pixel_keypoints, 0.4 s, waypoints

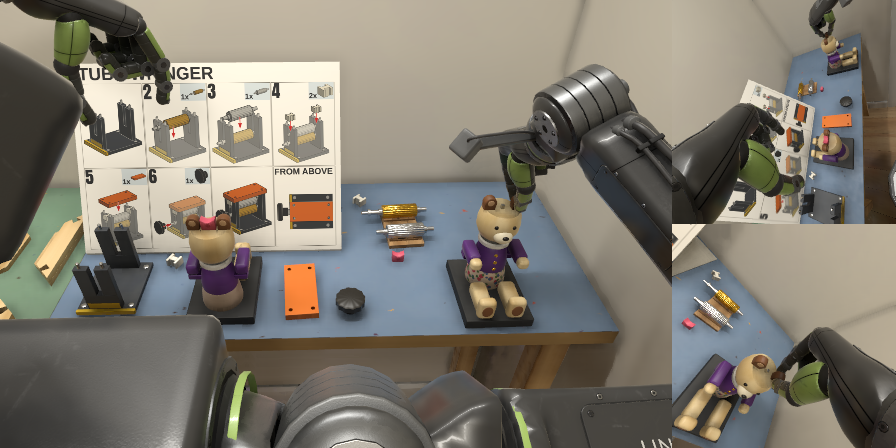R 245 -36 661, 22 70 68, -6 -68 73, 0, tips 16 35 124, 16 56 126, 7 45 63, -10 43 56, -22 42 51. L -225 -130 524, 0 78 63, -80 38 -47, 43, tips 15 -7 124, 15 -86 125, 6 -43 74, -10 -41 65, -21 -39 60. Camera 546, 0 -78 -62

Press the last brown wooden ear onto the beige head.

R682352504681470503676456503t502514495i503485494m500500501r500499500l501499501 L256140500258330498321306502t500500500i500499500m500500500r500500500l500500500
